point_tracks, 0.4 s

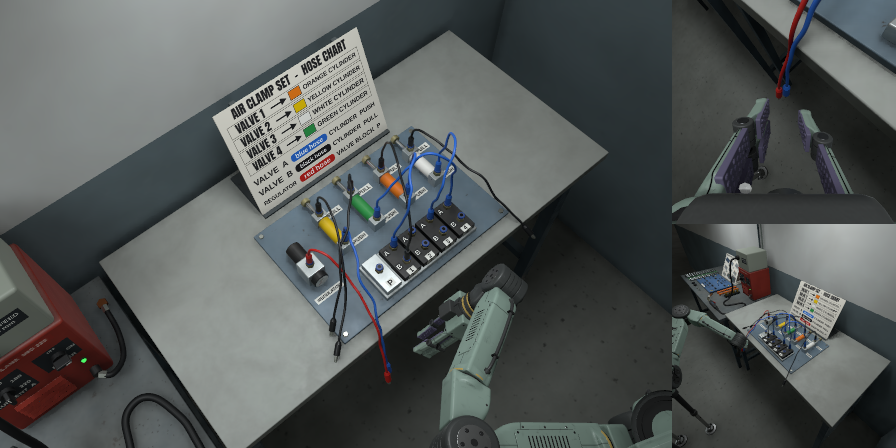R 201 263 1417, -55 56 61, 5 -71 70, 32. Base. Camera 2236, -5 -49 -87
0: (460.9, 315.0, 1.343)
1: (425.3, 350.2, 1.399)
2: (424.1, 330.7, 1.435)
base: (0.000, 0.000, 0.000)

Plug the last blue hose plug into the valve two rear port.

0: (438.3, 325.8, 1.407)
1: (406.7, 362.5, 1.456)
2: (403.9, 343.9, 1.493)
